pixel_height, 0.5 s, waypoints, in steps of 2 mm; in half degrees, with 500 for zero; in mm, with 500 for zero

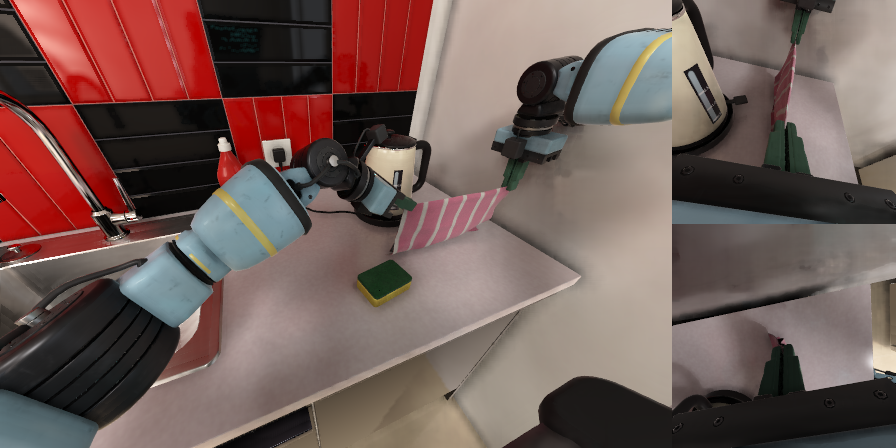R 413 231 488, 13 99 4, 38 -1 -93, 2. L 144 228 391, 82 49 30, 34 1 -94, 2. Camera 1247, 0 58 81, 100 0 0

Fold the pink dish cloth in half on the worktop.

R523219476500500500498 L423245478492500521499
